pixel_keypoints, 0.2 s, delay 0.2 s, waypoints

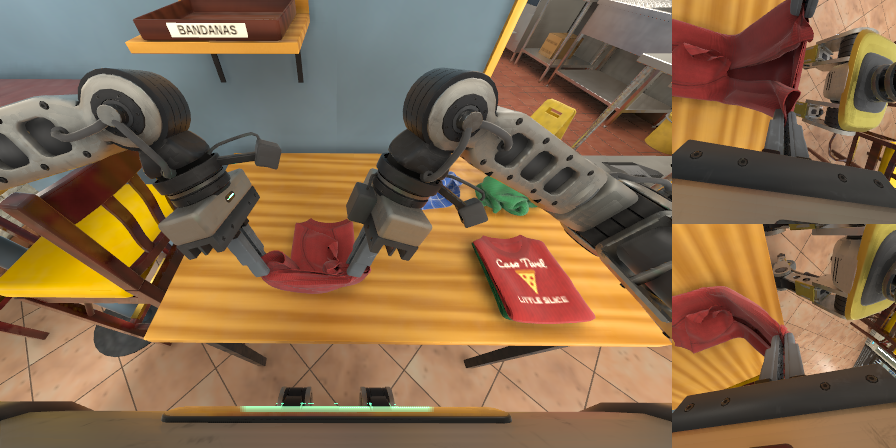R 28 57 316, -34 77 55, 5 59 -80, 4. L -106 57 316, 34 77 54, -6 59 -81, 4. Base. Head 0 52. Camera 516, 0 -62 -79

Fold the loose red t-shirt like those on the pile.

R555443583517537559518551574 L381442603427552582433533587 B500500500
